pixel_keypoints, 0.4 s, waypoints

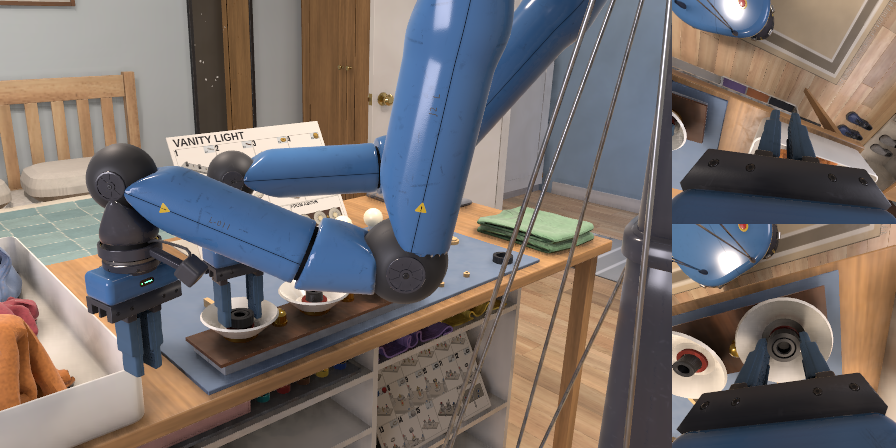R -153 141 1009, 0 95 31, -81 18 -56, 43. L -232 162 760, 0 95 31, -62 24 -75, 14. Base. Camera 1319, 0 -95 -31

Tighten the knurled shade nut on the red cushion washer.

R400523500419634474389627525 L297561500 B500500500
